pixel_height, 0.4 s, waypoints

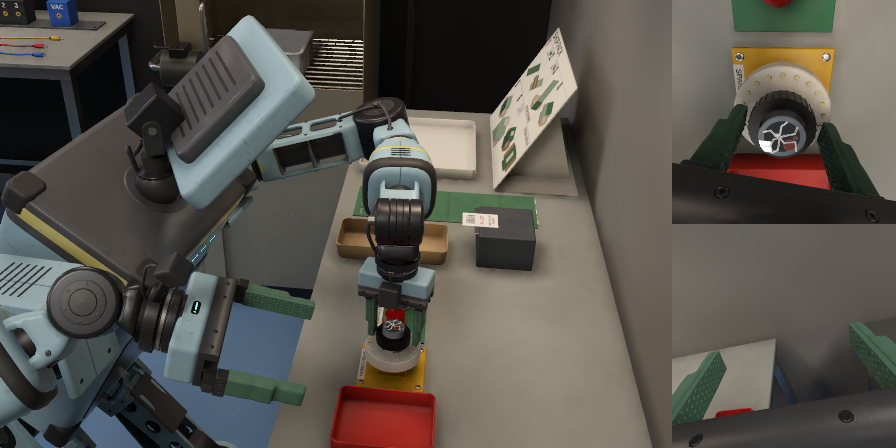R -42 517 606, 97 26 -3, -5 6 -100, 110. L 89 815 995, 0 100 -1, 93 0 -36, 64. Camera 896, 0 52 85, 100 1 0

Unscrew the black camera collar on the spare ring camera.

R296347379 L393331079500597500500
